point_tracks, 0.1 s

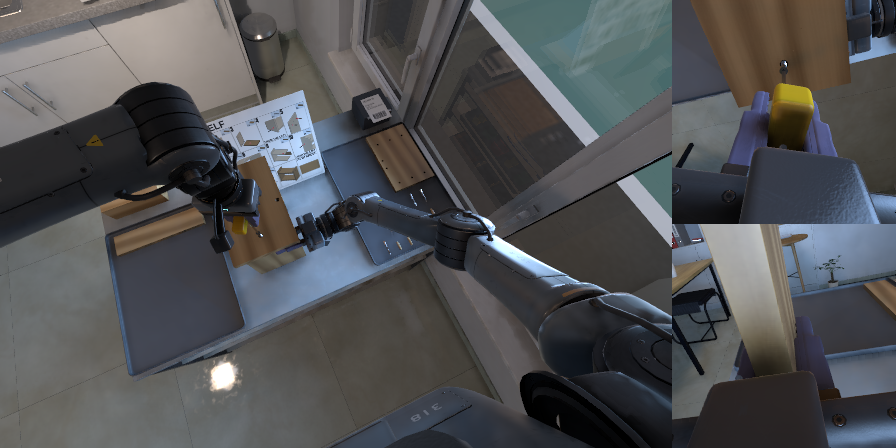R -160 59 794, -92 38 -14, -40 -86 31, 20. L -178 -12 568, 0 33 95, 100 2 -1, 26. Base. Camera 966, 0 -33 -94
0: (317.1, 228.0, 0.811)
1: (279.2, 251.1, 0.788)
2: (274.3, 238.1, 0.800)
10: (222.1, 190.7, 0.454)
11: (256.3, 217.3, 0.568)
12: (233.2, 216.7, 0.568)
base: (0.000, 0.000, 0.000)

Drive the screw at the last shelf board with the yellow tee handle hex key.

0: (316.7, 227.7, 0.810)
1: (277.6, 247.5, 0.791)
2: (275.2, 241.1, 0.797)
10: (222.6, 191.2, 0.456)
11: (250.1, 217.6, 0.570)
12: (240.0, 217.1, 0.570)
